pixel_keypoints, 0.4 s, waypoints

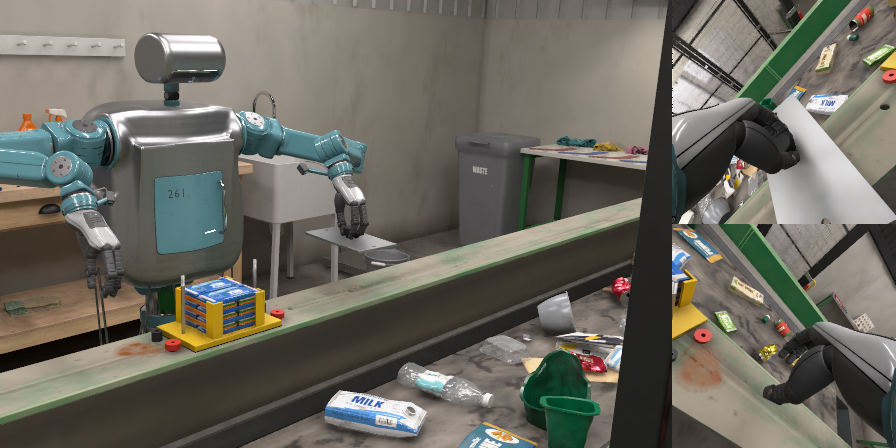R -430 113 1367, -9 98 16, 71 17 -68, 49, tips 15 15 125, 22 79 125, 4 79 125. L 31 19 1823, -4 97 22, -61 -20 76, 18, tips 16 -30 124, 22 -64 125, 4 -63 125. Base. Camera 593, 3 -97 -23

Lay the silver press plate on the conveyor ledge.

R268494500256583501276597499t500500500i500499500m500500500 L547442548540510542548512553t502486496i499511497m500503499 B500500500
